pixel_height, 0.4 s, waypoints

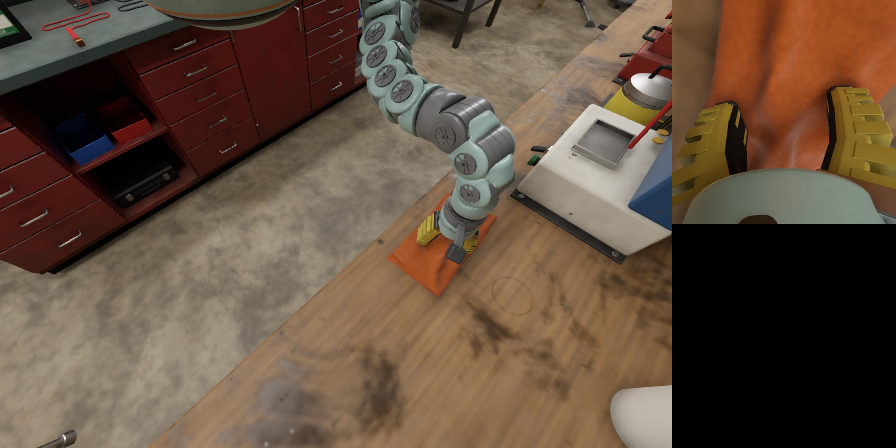R 221 509 272, 0 100 0, -98 0 22, 57. Camera 522, 0 85 52, 100 0 0

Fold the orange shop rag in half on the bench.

R442239014501500500498
